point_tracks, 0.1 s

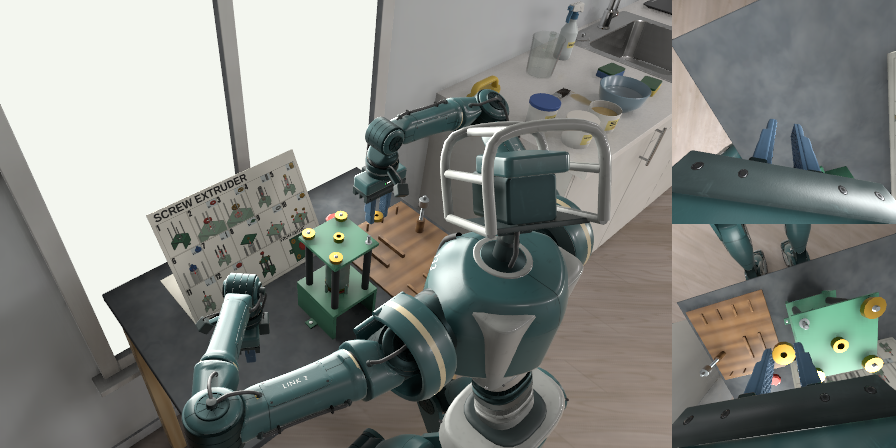R 91 -22 1214, -3 73 68, -79 40 -46, 29. L -185 277 1176, -3 73 69, -13 -68 72, 22. Base. Camera 1090, 2 -73 -68
0: (380.0, 170.7, 1.132)
1: (383.7, 209.1, 1.225)
2: (367.3, 217.6, 1.202)
10: (245.3, 316.8, 1.093)
11: (249.7, 342.1, 1.191)
12: (250.1, 358.5, 1.161)
base: (0.000, 0.000, 0.000)

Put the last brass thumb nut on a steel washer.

0: (374.6, 178.2, 1.107)
1: (373.2, 218.9, 1.194)
2: (367.8, 223.7, 1.183)
10: (245.3, 316.9, 1.094)
11: (249.8, 342.3, 1.191)
12: (250.1, 358.6, 1.161)
